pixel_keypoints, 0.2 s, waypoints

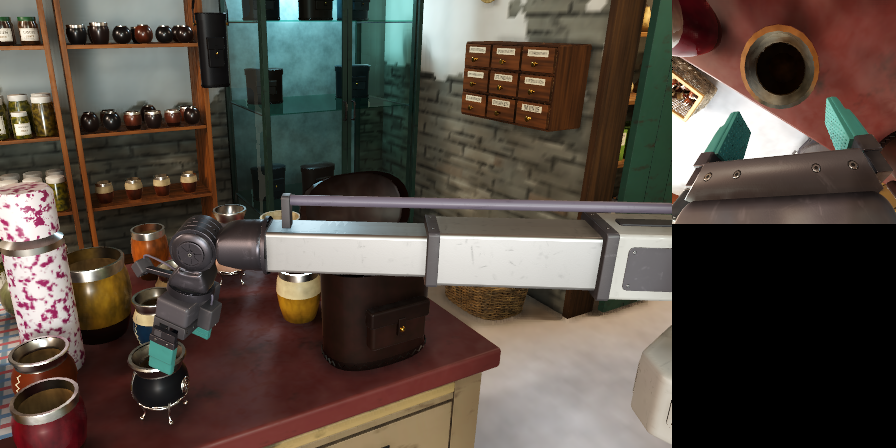R -242 189 865, -24 88 40, 32 -32 89, 94. Base. Camera 616, 0 -94 -34

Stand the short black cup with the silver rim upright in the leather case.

R358592504325716505366661504 B500500500
